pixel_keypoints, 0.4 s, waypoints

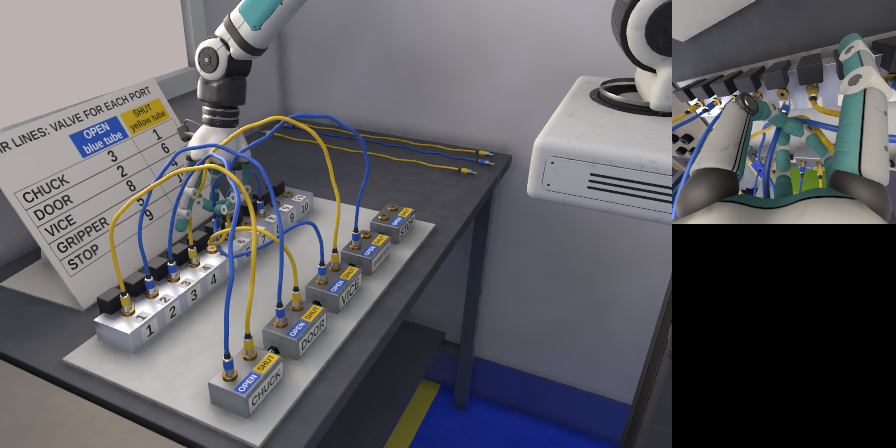R -205 -21 1025, -11 95 30, 99 13 -6, 0, tips 0 -7 133, 89 -29 145, 4 4 130, -7 8 133, -89 -29 145. Base. Camera 1442, -1 -88 -47

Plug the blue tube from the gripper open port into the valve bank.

R381381499372482500384484500t500515485i500500500m493492490r511487487l499500499 B500500500
